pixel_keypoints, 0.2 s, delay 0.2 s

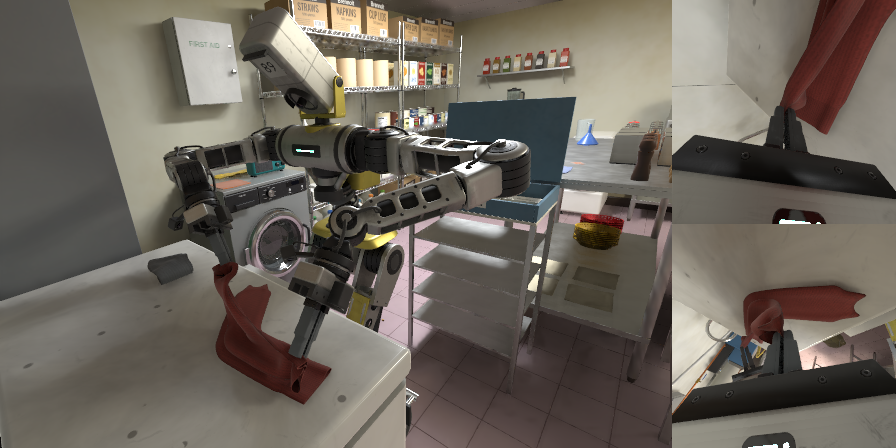R -233 80 710, 42 89 -14, 10 11 99, 3. L -55 190 508, -36 89 -27, 47 43 78, 4. Base. Camera 1266, -6 -94 -34

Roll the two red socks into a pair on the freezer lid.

R379489525397562522402562530 L498578521475688525465683519 B500500500
